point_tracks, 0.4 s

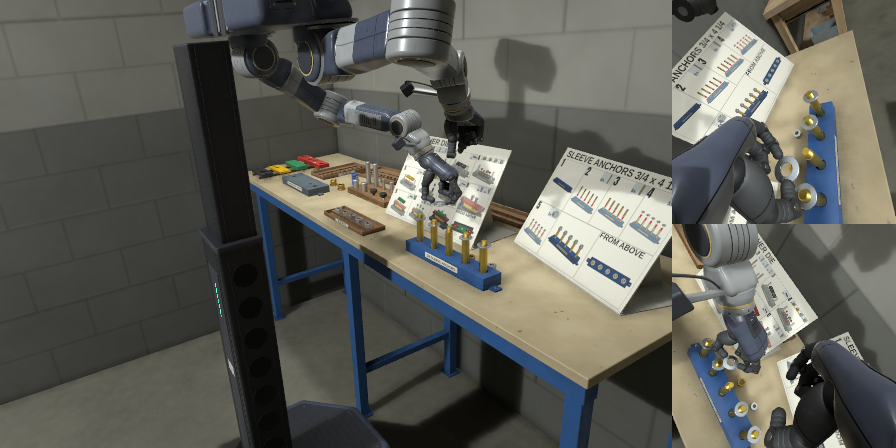R 287 -158 1136, 8 93 35, 51 -34 79, 22, tips 17 21 107, 17 73 108, 6 44 74, -10 40 66, -22 40 60. L 278 -51 1284, 2 95 30, -85 -14 51, 16, tips 17 -25 107, 17 -67 108, 6 -45 65, -10 -42 57, -22 -41 52. Base. Camera 595, -8 -93 -35
0: (456.9, 104.3, 1.094)
1: (453.6, 158.3, 1.119)
2: (459.3, 154.1, 1.153)
3: (0.017, 0.021, 0.107)
4: (0.017, 0.073, 0.108)
5: (0.006, 0.044, 0.074)
6: (-0.010, 0.040, 0.066)
7: (-0.022, 0.040, 0.060)
10: (441.3, 159.3, 1.248)
11: (432.8, 203.2, 1.293)
12: (445.7, 204.9, 1.275)
13: (0.017, -0.025, 0.107)
14: (0.017, -0.067, 0.108)
15: (0.006, -0.045, 0.065)
16: (-0.010, -0.042, 0.057)
17: (-0.022, -0.041, 0.052)
base: (0.000, 0.000, 0.000)

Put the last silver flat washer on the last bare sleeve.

0: (456.9, 104.4, 1.094)
1: (453.7, 158.3, 1.120)
2: (459.3, 154.2, 1.153)
4: (0.016, 0.072, 0.108)
7: (-0.021, 0.039, 0.060)
10: (446.9, 166.5, 1.235)
11: (438.7, 210.7, 1.279)
12: (450.4, 212.3, 1.263)
13: (0.017, -0.027, 0.105)
14: (0.018, -0.063, 0.106)
16: (-0.010, -0.042, 0.058)
17: (-0.021, -0.041, 0.052)
